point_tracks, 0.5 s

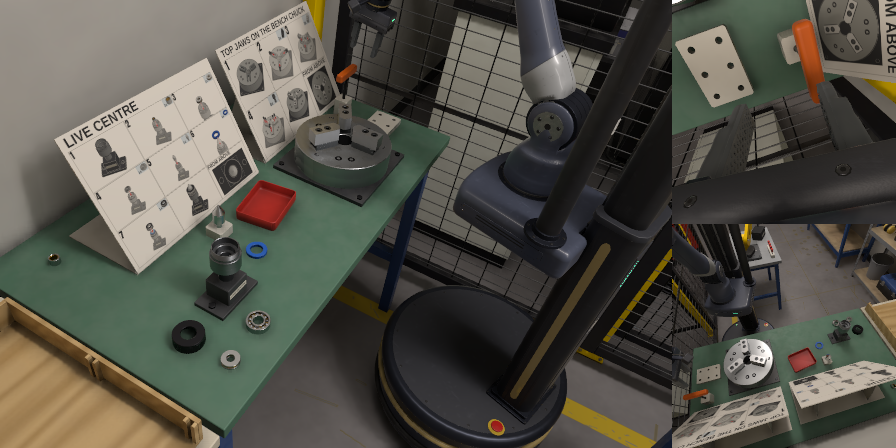R 76 -477 1481, -21 65 73, -84 -50 20, 53. Base. Camera 863, 11 -73 -67
0: (374.7, 4.8, 1.393)
1: (374.5, 52.4, 1.473)
2: (351.5, 40.6, 1.488)
base: (0.000, 0.000, 0.000)

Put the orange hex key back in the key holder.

0: (413.8, 14.2, 1.327)
1: (401.6, 59.2, 1.423)
2: (378.6, 39.3, 1.422)
